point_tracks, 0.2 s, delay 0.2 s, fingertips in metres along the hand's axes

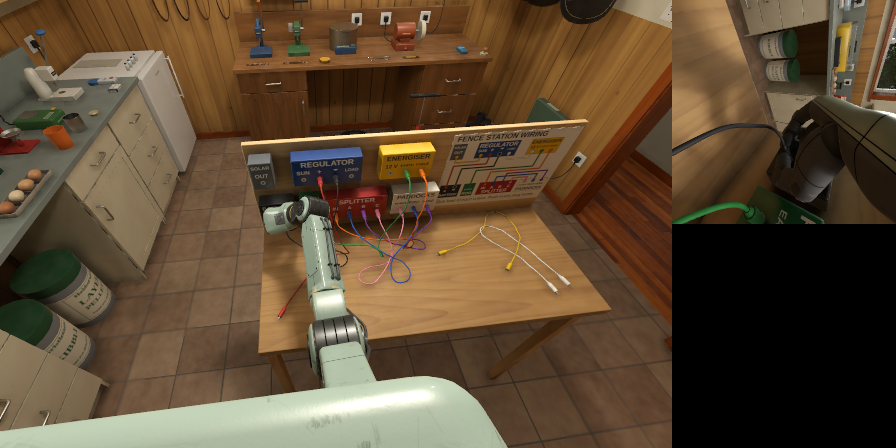R -167 -5 1005, 4 -7 100, -98 20 5, 3, tips 22 40 128, 27 69 131, 8 54 76, -13 52 67. Base. Head 83 48. Camera 847, 0 -67 -74
0: (276.9, 224.0, 0.885)
1: (288.4, 220.8, 1.004)
2: (281.9, 222.1, 1.005)
3 thumb: (0.022, 0.040, 0.128)
4 index: (0.027, 0.069, 0.131)
5 middle: (0.008, 0.054, 0.076)
6 ring: (-0.013, 0.052, 0.067)
base: (0.000, 0.000, 0.000)
head: (1.452, 0.839)

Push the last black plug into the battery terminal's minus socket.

0: (276.9, 224.1, 0.885)
1: (290.1, 220.5, 1.004)
2: (280.1, 222.6, 1.006)
3 thumb: (0.023, 0.032, 0.128)
4 index: (0.025, 0.078, 0.130)
5 middle: (0.008, 0.052, 0.085)
6 ring: (-0.013, 0.049, 0.075)
